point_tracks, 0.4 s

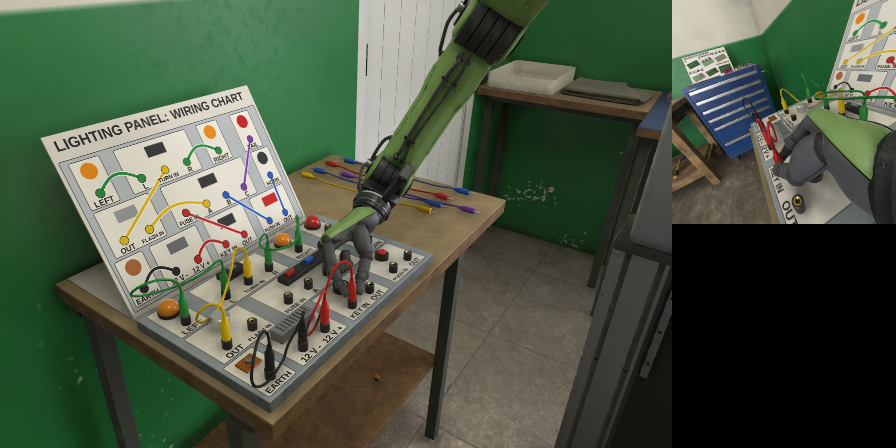R 23 98 800, 15 92 -36, -97 7 -23, 0, tips 17 37 123, 16 57 126, 7 45 62, -10 43 55. Camera 1332, 1 -88 -47
0: (338.3, 215.3, 0.843)
1: (356.4, 286.2, 0.803)
2: (343.8, 287.4, 0.798)
3: (0.017, 0.037, 0.123)
4: (0.016, 0.057, 0.126)
5: (0.007, 0.045, 0.062)
6: (-0.010, 0.043, 0.055)

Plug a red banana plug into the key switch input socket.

0: (340.4, 218.8, 0.846)
1: (357.8, 289.8, 0.806)
2: (345.3, 291.0, 0.802)
3: (0.019, 0.063, 0.111)
4: (0.021, 0.028, 0.112)
6: (-0.010, 0.042, 0.056)
